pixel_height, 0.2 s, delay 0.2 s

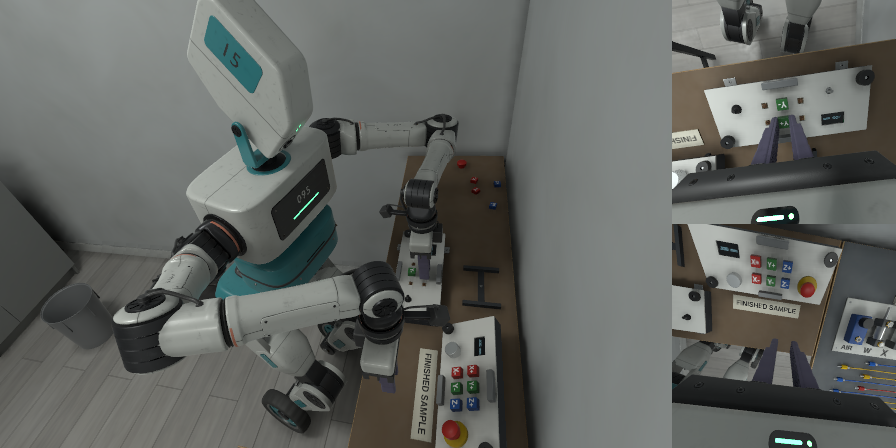R -14 699 347, 0 100 0, -24 0 -97, 23. L 103 815 685, 3 100 1, 24 -2 97, 19. Base. Camera 868, -11 67 74, 99 16 0

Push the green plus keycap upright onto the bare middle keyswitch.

R389377169 L424270050499500502490 B500500500
